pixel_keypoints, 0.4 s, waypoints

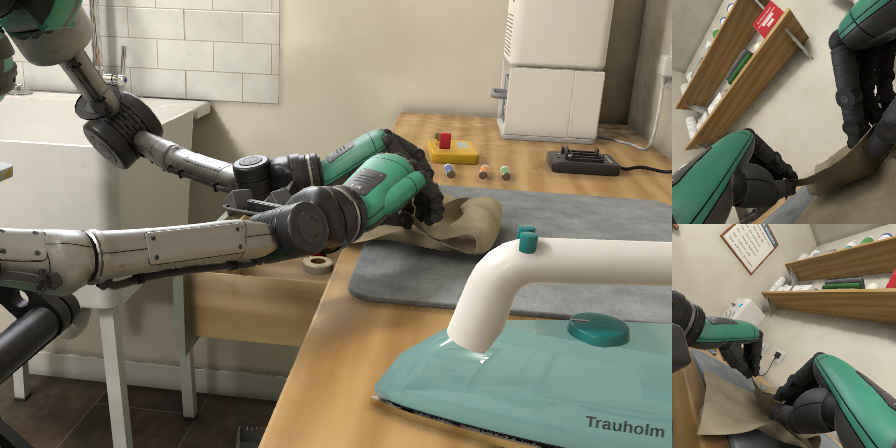R 84 -12 865, 51 39 77, 42 -89 17, 0, tips 17 39 126, 22 53 126, 3 50 127, -13 47 122, -28 49 109. L 117 -50 969, 88 43 22, -47 85 22, 0, tips 14 -41 126, 23 -50 126, 4 -47 126, -12 -47 122, -28 -49 109. Camera 471, 3 -95 -31

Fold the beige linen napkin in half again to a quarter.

R489434518540505517546481516t500525490i498486495m501491496l500500500 L483398514561463516569438515t503475490i496514494m501506497r500500500l500500500
